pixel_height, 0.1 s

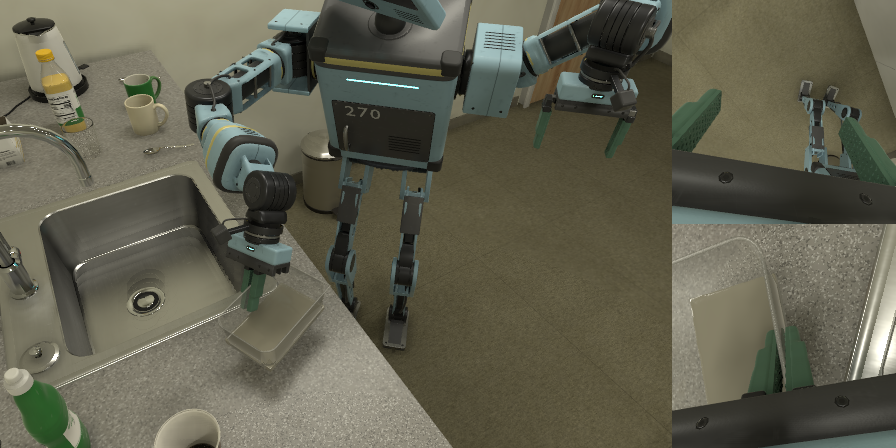R -154 710 551, -20 84 -51, -82 14 55, 5. L 420 485 726, 0 100 0, -97 0 24, 110. Camera 965, 0 68 73, 100 0 0

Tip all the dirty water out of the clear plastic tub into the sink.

R249301259500500500495 L573144481
